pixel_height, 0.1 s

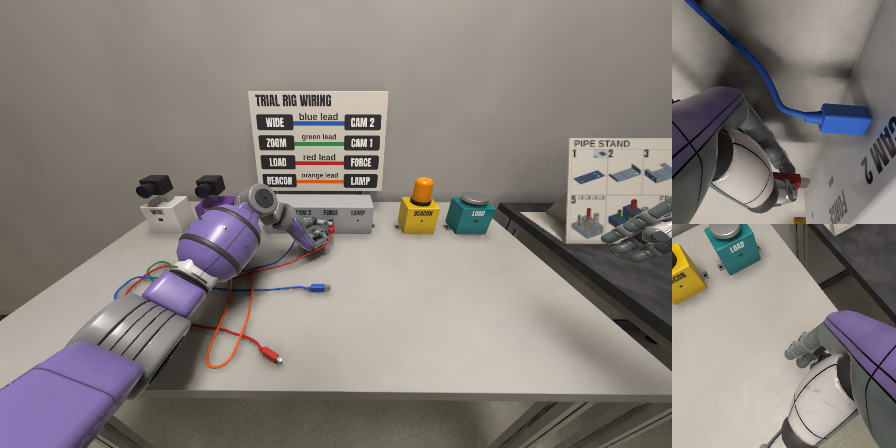R 347 149 213, -66 75 5, 62 50 60, 96, tips 15 -12 123, 21 106 124, 4 106 125, -13 107 122. L -21 340 531, 79 12 61, -6 -96 27, 0, tips 11 -36 124, 17 -56 126, 6 -44 64, -10 -42 57. Base. Camera 391, 0 52 85, 100 0 0

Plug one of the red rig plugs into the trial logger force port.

Ri500500500r500500500 L328227051500500500501t505491498i501508497m500500500r500500500 B500500500
